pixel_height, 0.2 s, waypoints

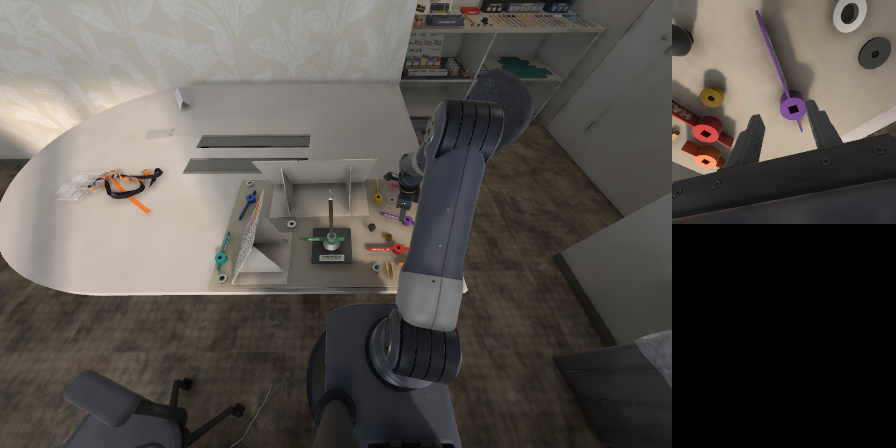R 266 696 525, 13 99 -7, 42 1 91, 48. Base. Head 0 56. Camera 778, 0 83 56, 100 0 0

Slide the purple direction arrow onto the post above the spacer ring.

R403210077501495500500 B500500500
